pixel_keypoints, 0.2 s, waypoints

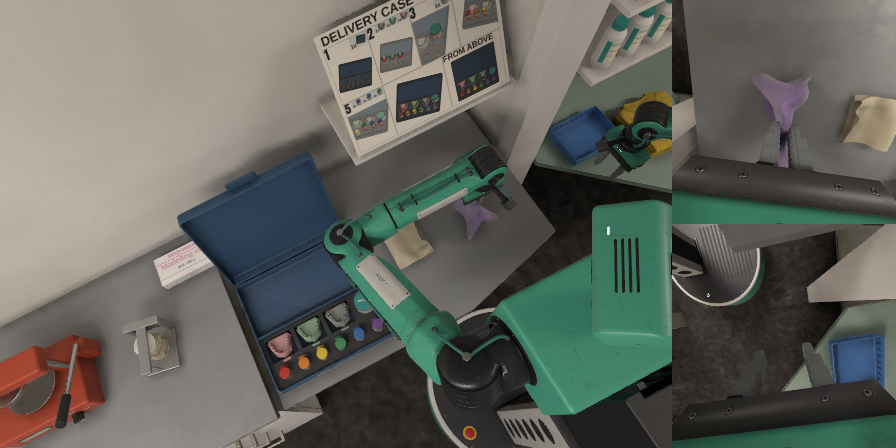R 738 -152 1316, 1 43 90, -43 -81 39, 46. L 377 -63 1308, 13 35 93, -89 45 -4, 11. Base. Camera 1365, -14 -37 -92

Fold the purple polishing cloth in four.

R791378500 L638434491628466492636460492 B500500500
